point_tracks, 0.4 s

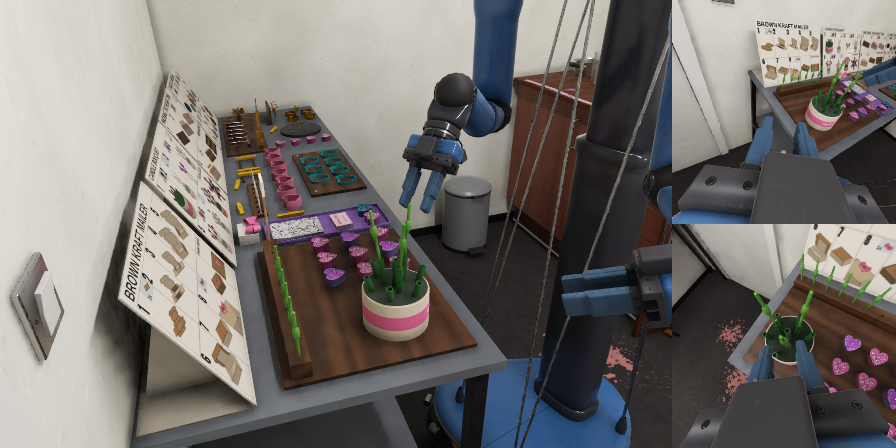R 147 -39 929, -35 93 -10, -81 -25 52, 32. L 301 90 639, -86 19 48, 35 -47 81, 30. Base. Camera 660, -6 -88 -48
0: (436.3, 142.2, 0.941)
1: (427.5, 205.1, 0.915)
2: (402.2, 198.6, 0.943)
10: (685.7, 281.4, 0.582)
11: (572.2, 282.6, 0.659)
12: (573.5, 305.6, 0.619)
base: (0.000, 0.000, 0.000)

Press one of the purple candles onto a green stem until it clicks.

0: (438.0, 136.4, 0.942)
1: (429.3, 199.1, 0.916)
2: (403.9, 192.8, 0.943)
10: (685.4, 281.5, 0.582)
11: (572.0, 282.7, 0.659)
12: (573.2, 305.7, 0.619)
